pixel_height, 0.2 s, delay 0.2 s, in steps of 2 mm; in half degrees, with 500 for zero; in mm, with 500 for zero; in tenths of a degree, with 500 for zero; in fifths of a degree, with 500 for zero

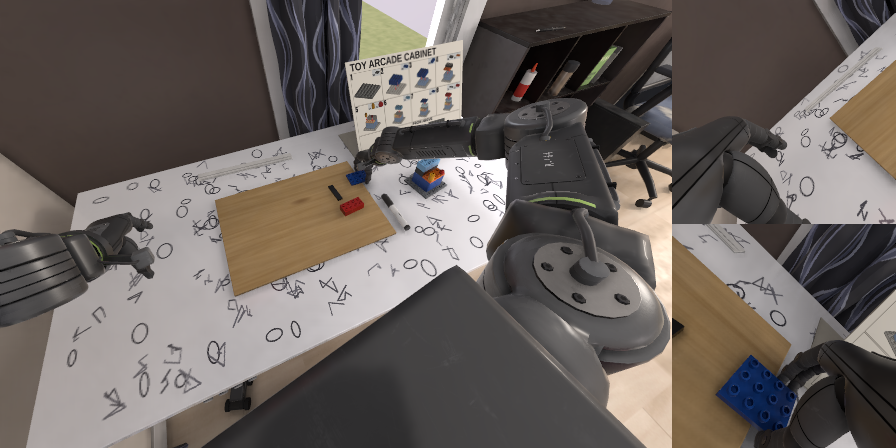R 87 559 587, 0 100 -1, -39 1 92, 42, tips 13 12 104, 20 67 105, 5 66 105, -8 34 49, -18 34 45. L -335 381 216, -7 99 16, 39 17 -90, 81, tips 12 8 104, 20 -86 105, 5 -87 105, -9 -34 55, -18 -33 50. Base. Head -33 55. Camera 1285, 0 82 58, 100 0 0

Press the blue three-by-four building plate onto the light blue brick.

R362172367500500500485t501523495i499489499m500488497r500501498l500501498 L144248452t500500500i500501500m500500500r500500500l500500500 B500500500
